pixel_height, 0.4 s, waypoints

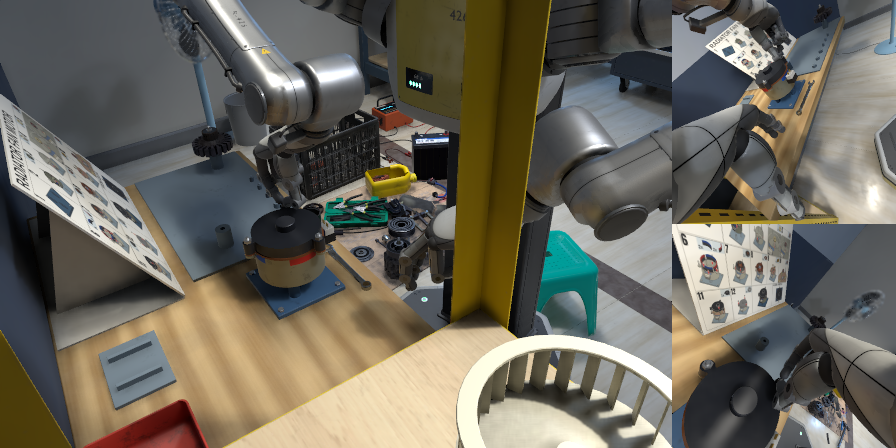R -118 444 721, 0 100 0, -69 0 72, 0, tips 18 41 123, 19 61 124, 7 49 69, -11 47 61. L 124 485 556, 0 100 0, 98 0 -21, 104, tips 9 10 133, 26 -112 134, 7 -112 135, -11 -43 71. Base. Camera 553, -5 56 82, 100 8 0

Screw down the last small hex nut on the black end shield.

R284201108500500500508t499494500i499506500m500500506r500498506 L457279067500499500499t500500501i500500500m500499500r500500500 B500500500
